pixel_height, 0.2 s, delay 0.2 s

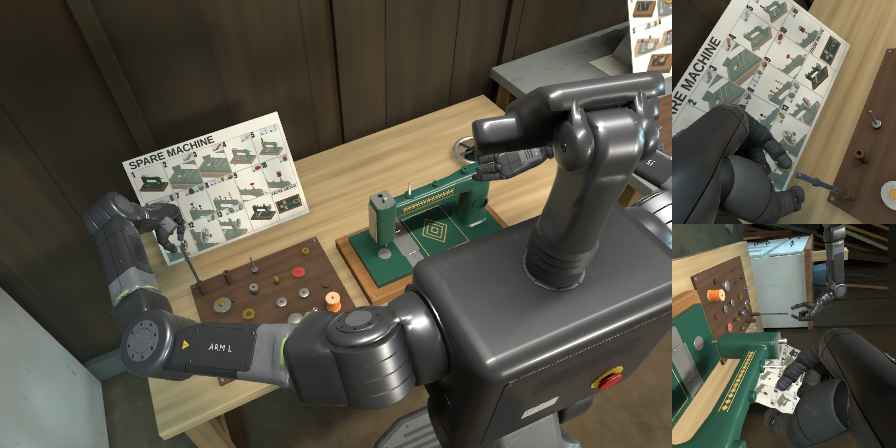R 259 755 793, -54 68 50, -78 -18 -60, 10, tips 15 29 124, 15 64 125, 6 43 75, -10 40 66, -22 39 59. L -429 825 706, 0 100 0, -23 0 -97, 10, tips 15 -27 124, 15 -62 125, 6 -43 74, -10 -41 66, -21 -39 59. Base. Camera 1036, -6 75 66, 100 8 0

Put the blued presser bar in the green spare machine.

R481173281500500500501t500500500i499501501m500500500r500500499l500500500 L176240211500500500497t500496500i500500500m500499500r500501500l500500501 B500500500
